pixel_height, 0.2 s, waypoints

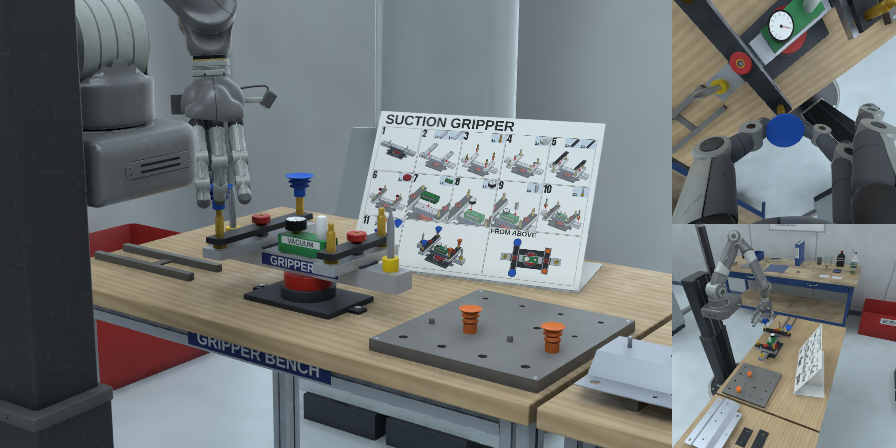R -191 363 1744, 4 99 -10, 20 -10 -97, 31, tips 0 -28 175, 30 105 172, 0 27 178, -30 95 176. Base. Camera 555, 0 24 97, 100 1 0

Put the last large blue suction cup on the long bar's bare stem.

R216191186500500500485t500529488i500504497m500453475r500500500 B500500500
